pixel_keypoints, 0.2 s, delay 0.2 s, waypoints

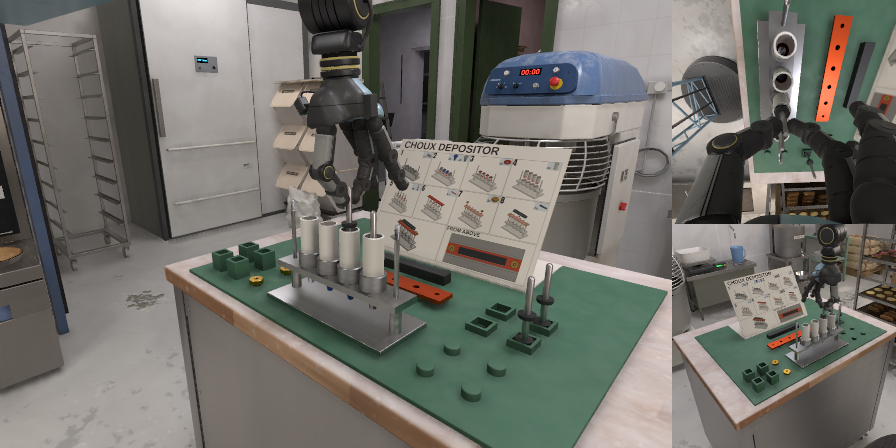R 20 -51 680, 7 94 33, 72 -27 64, 4, tips 0 -14 175, 30 94 177, 0 13 178, -30 103 173. Camera 1277, -2 -96 -28

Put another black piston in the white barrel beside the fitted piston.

R507370511507483513515478508t500514494i500500500m500479491r500505497
